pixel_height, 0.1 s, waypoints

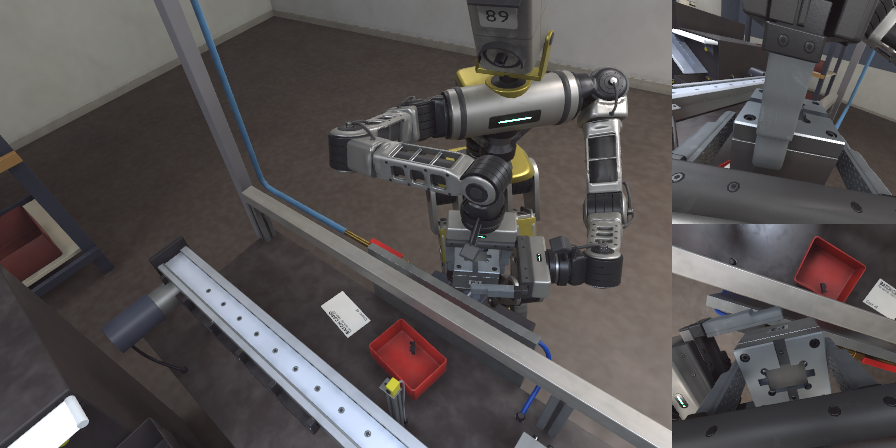R 162 650 493, 0 100 0, -98 0 21, 80. L 168 666 504, -97 8 22, 22 1 98, 104. Camera 967, -11 71 70, 99 16 0

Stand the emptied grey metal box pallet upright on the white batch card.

R475263320499501500490 L476264298501500499506
